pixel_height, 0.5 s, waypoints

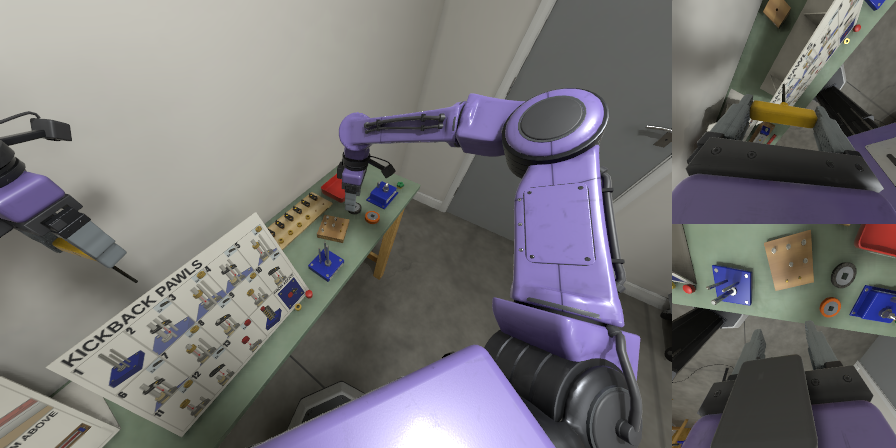R 51 475 501, 0 100 0, 28 0 96, 58. L -360 274 188, 0 100 0, 96 0 -27, 83. Base. Camera 686, 0 76 65, 100 0 0

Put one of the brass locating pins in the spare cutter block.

R339221077500528500461 L084247412500500500490 B500500500
